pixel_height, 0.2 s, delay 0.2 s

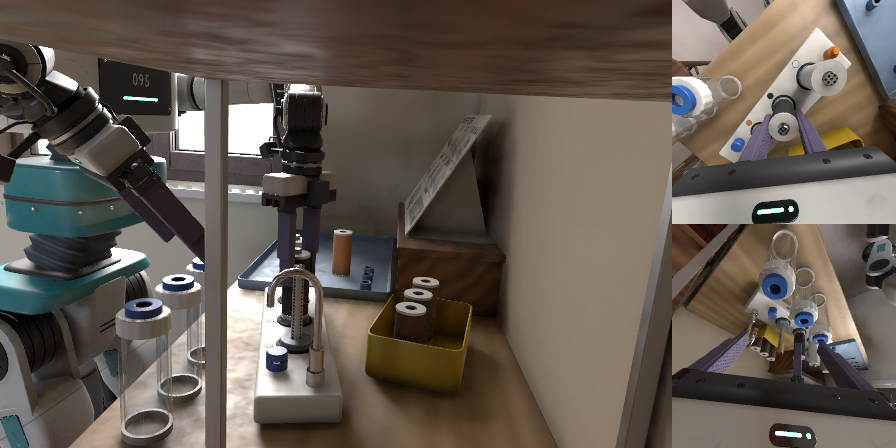R -172 162 592, 50 76 40, -62 0 78, 128. L -49 259 781, 0 100 0, 59 0 81, 43. Base. Camera 381, 1 21 98, 100 -5 0

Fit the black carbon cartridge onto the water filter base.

R187241219 L296274120500500500517 B500500500
